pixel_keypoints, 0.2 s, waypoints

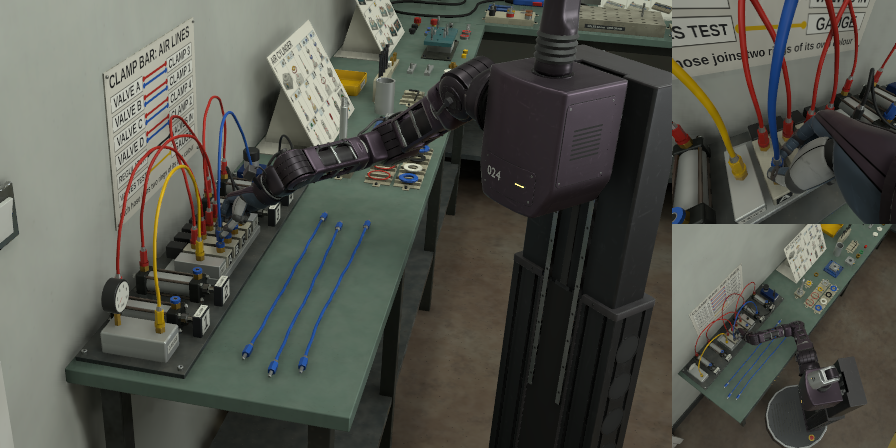R -228 15 1805, -50 87 0, -52 -30 80, 2, tips 14 29 104, 14 49 105, 6 37 54, -8 34 49, -17 32 45. Base. Camera 924, 3 -89 -45

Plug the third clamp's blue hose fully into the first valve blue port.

R414434502387515503383511500t501518493i503482493m500500501r500500501l500500501 B500500500
